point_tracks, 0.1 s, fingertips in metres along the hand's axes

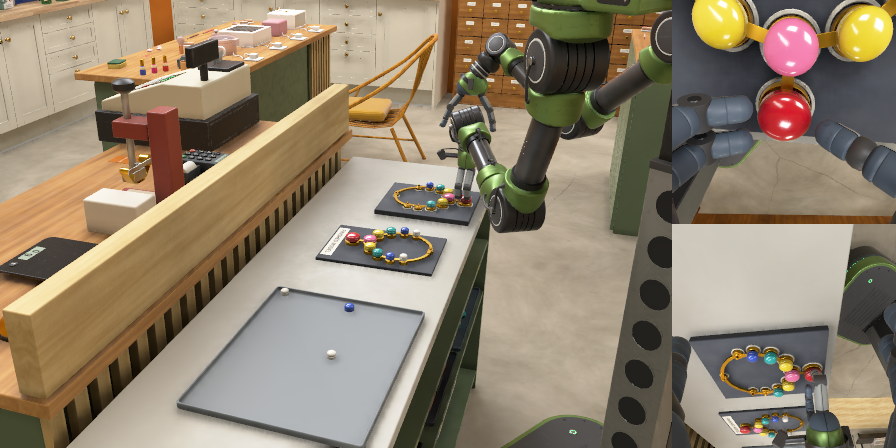R 392 -295 2174, -8 98 17, 95 13 -30, 126, tips 0 -75 146, 12 74 147, -12 74 147. L 354 -75 2002, -2 93 38, 34 -35 87, 37, tips 0 28 129, 12 -27 131, -12 -27 131. Base. Camera 1608, 0 -91 -41
0: (471.7, 82.6, 2.154)
1: (442.8, 121.4, 2.196)
2: (492.0, 125.8, 2.152)
3 thumb: (0.000, -0.075, 0.146)
4 index: (0.012, 0.074, 0.147)
5 middle: (-0.012, 0.074, 0.147)
10: (468.2, 153.3, 1.957)
11: (466.4, 192.3, 2.027)
12: (462.5, 198.9, 1.977)
13 thumb: (0.000, 0.028, 0.129)
14 index: (0.012, -0.027, 0.131)
15 middle: (-0.012, -0.027, 0.131)
base: (0.000, 0.000, 0.000)

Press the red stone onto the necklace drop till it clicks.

0: (471.7, 82.6, 2.154)
1: (442.7, 121.4, 2.196)
2: (491.9, 125.8, 2.152)
10: (468.2, 152.0, 1.955)
11: (466.6, 190.9, 2.026)
12: (462.7, 197.6, 1.976)
13 thumb: (0.000, 0.027, 0.129)
